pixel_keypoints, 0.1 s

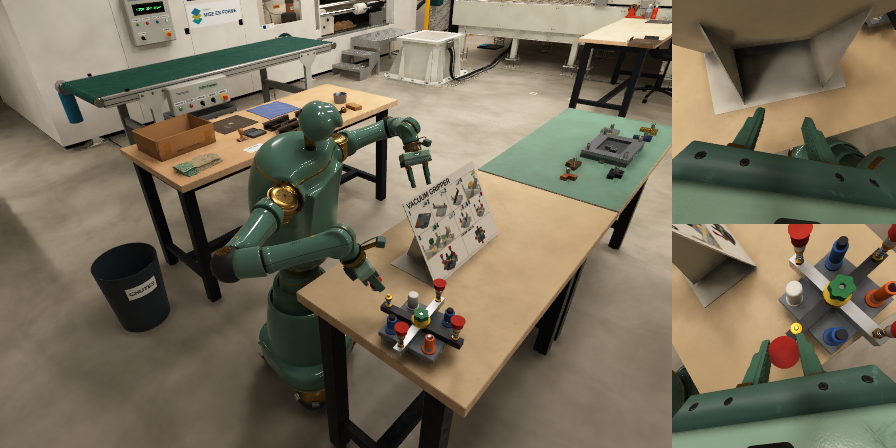R 117 167 1207, 53 59 61, 35 50 -79, 34. L 320 -154 1598, 23 97 0, -94 22 -26, 52. Base. Camera 953, -5 -84 -55

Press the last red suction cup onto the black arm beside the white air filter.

R519557490538585485544601490 L576392500 B500500500
